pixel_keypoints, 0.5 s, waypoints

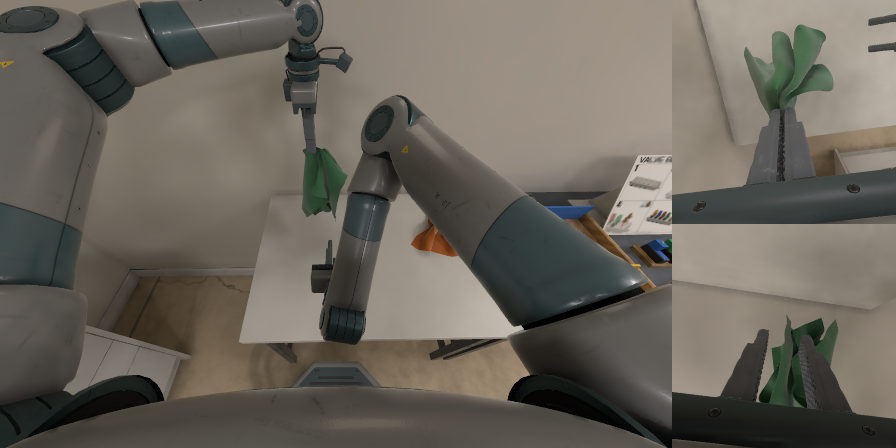R 7 61 638, -1 -44 90, -100 1 -1, 35. L -66 -205 596, 0 61 79, 2 79 -61, 3. Base. Head 0 52. Camera 717, 0 -61 -79

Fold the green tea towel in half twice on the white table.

R495550585506514564489513568 L470313500474387504475381496 B500500500 E500500
